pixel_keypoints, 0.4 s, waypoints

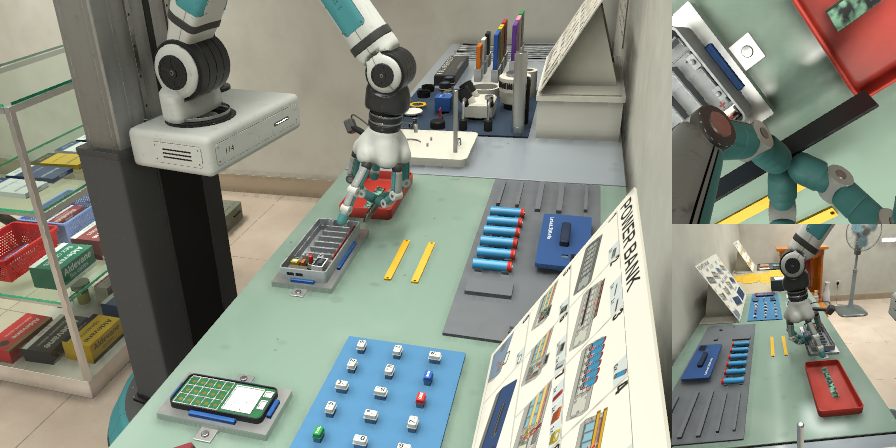R 75 -40 1254, -7 87 49, 94 22 -25, 2, tips 0 -7 132, 101 -33 138, 7 7 134, -6 7 134, -102 -33 138. Base. Camera 1343, -7 -90 -44

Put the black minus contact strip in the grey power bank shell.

R502393472489481473498485475t500502498i500500500m497498498r503498497l500500500 B500500500
